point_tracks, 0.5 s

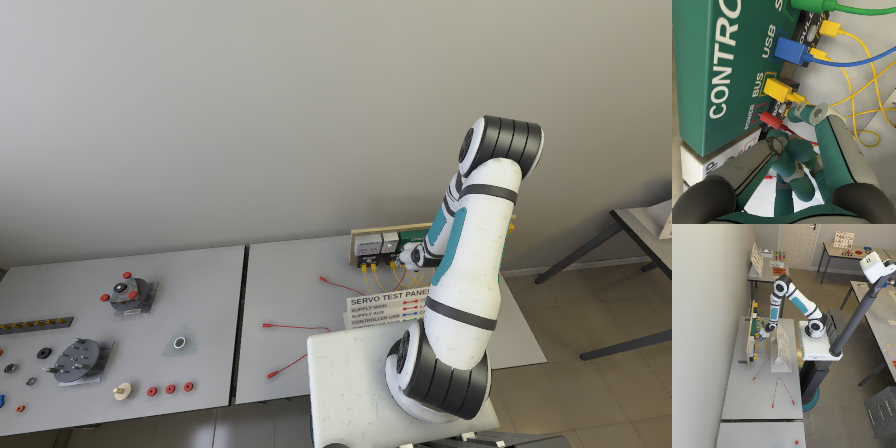R 276 127 1029, 0 14 99, -47 87 -12, 27, tips 0 32 87, 19 -6 147, -7 -8 126, -12 17 147, 18 4 103. Base. Camera 1875, 0 -60 -80
0: (415.5, 255.3, 0.910)
1: (408.7, 250.6, 1.032)
2: (403.4, 261.2, 1.026)
3: (0.000, 0.032, 0.087)
4: (0.019, -0.006, 0.147)
5: (-0.007, -0.008, 0.126)
6: (-0.012, 0.017, 0.147)
7: (0.018, 0.004, 0.103)
base: (0.000, 0.000, 0.000)

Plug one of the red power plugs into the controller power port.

0: (414.1, 257.1, 0.912)
1: (408.9, 250.5, 1.033)
2: (403.2, 262.3, 1.029)
3: (0.000, 0.028, 0.100)
4: (0.020, -0.006, 0.147)
5: (-0.013, -0.018, 0.110)
7: (0.020, 0.006, 0.093)
